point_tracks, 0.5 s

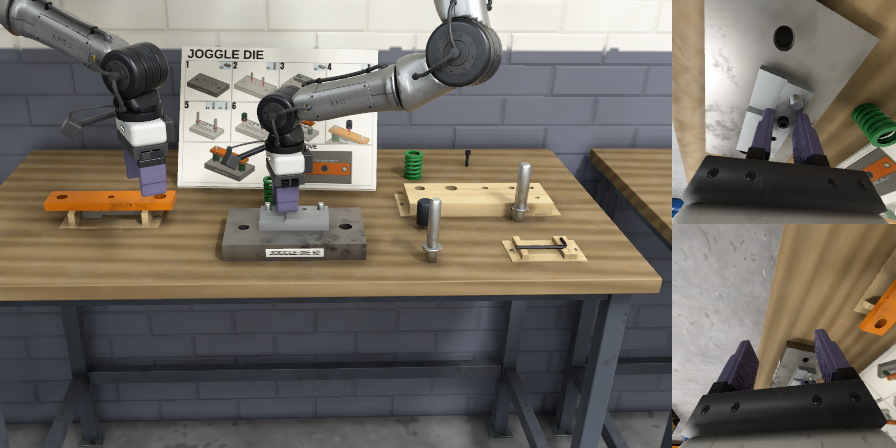R -301 -73 1180, -2 89 45, -49 -40 78, 70. L -92 -42 1361, -1 90 44, -25 -43 87, 26. Base. Camera 636, 2 -90 -44
0: (137.5, 103.8, 1.126)
1: (153.2, 187.4, 1.145)
2: (136.9, 167.4, 1.214)
10: (283.4, 137.8, 1.308)
11: (282.2, 195.2, 1.381)
12: (286.9, 205.3, 1.341)
base: (0.000, 0.000, 0.000)

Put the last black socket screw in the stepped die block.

0: (137.6, 103.7, 1.126)
1: (153.3, 187.4, 1.144)
2: (136.9, 167.4, 1.214)
10: (287.0, 128.4, 1.305)
11: (285.5, 187.3, 1.374)
12: (290.6, 195.3, 1.342)
